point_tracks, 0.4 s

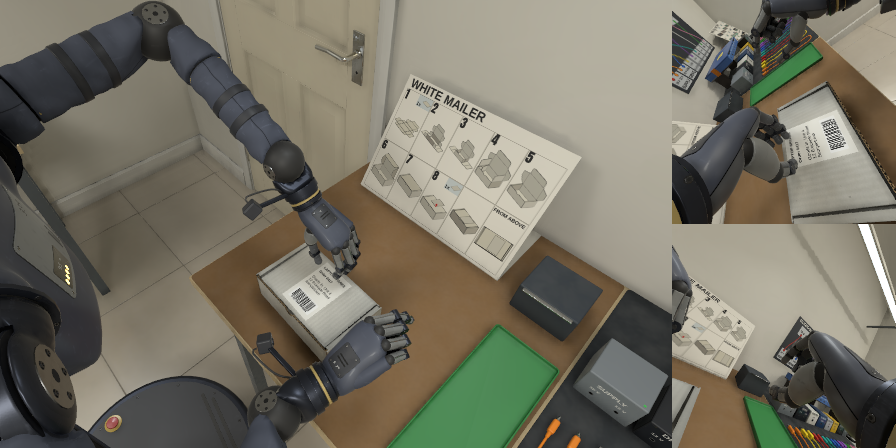R 98 171 662, 74 1 67, 43 -77 -47, 24, tips 15 20 125, 15 74 126, 7 44 74, -10 40 66, -22 39 60. L -16 80 819, 1 68 73, -79 -45 43, 33, tips 15 -23 124, 21 -71 125, 4 -70 125, -12 -70 122, -27 -73 110. Base. Camera 1569, 1 -67 -75
0: (341.5, 345.4, 0.581)
1: (389.9, 339.9, 0.673)
2: (404.0, 321.7, 0.652)
3: (0.015, 0.020, 0.125)
4: (0.015, 0.074, 0.126)
5: (0.007, 0.044, 0.074)
6: (-0.010, 0.040, 0.066)
7: (-0.022, 0.039, 0.060)
10: (325.2, 222.2, 0.731)
11: (316.6, 257.7, 0.830)
12: (337.7, 270.9, 0.807)
13: (0.015, -0.023, 0.124)
14: (0.021, -0.071, 0.125)
15: (0.004, -0.070, 0.125)
16: (-0.012, -0.070, 0.122)
17: (-0.027, -0.073, 0.110)
base: (0.000, 0.000, 0.000)

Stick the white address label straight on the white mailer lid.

0: (341.0, 345.3, 0.581)
1: (389.5, 339.7, 0.673)
2: (403.5, 321.5, 0.652)
4: (0.015, 0.074, 0.125)
5: (0.007, 0.044, 0.073)
7: (-0.021, 0.039, 0.060)
10: (330.7, 235.2, 0.744)
11: (322.9, 269.3, 0.842)
12: (342.1, 281.4, 0.821)
13: (0.015, -0.024, 0.124)
14: (0.021, -0.069, 0.125)
15: (0.004, -0.069, 0.125)
